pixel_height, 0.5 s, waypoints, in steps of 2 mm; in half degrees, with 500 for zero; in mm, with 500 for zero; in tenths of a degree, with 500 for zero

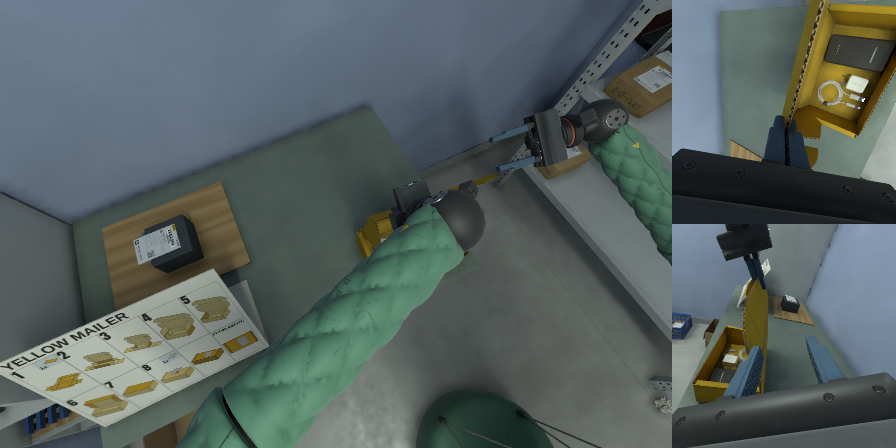R 339 567 406, -96 19 -22, -29 -50 81, 53. L 111 575 271, -17 86 48, 29 51 -81, 2. Base. Camera 1655, -3 92 39, 100 3 0

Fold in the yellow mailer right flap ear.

R489159539502502496506 L398211539499500500498 B500500500
